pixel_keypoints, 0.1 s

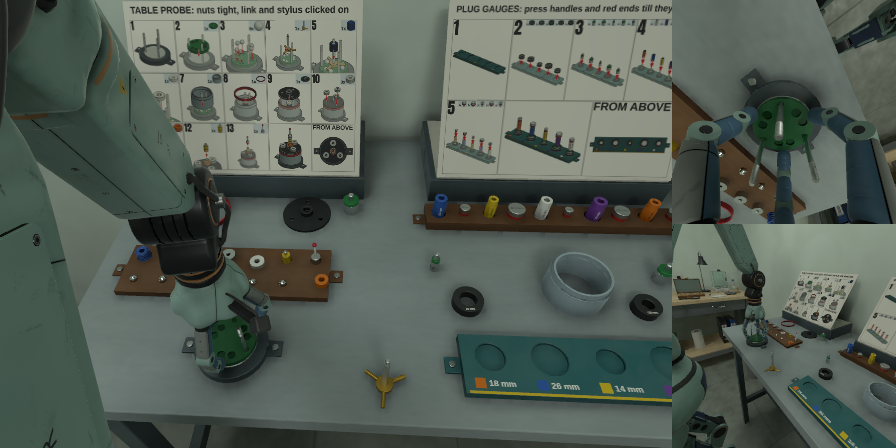R -155 156 613, 2 70 72, -92 29 -25, 65, tips 0 -42 149, 34 19 148, -34 20 148. Base. Camera 1467, -2 -69 -72

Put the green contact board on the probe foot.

R371588501445634516333694484t500463499i536522499m464521499 B500500500
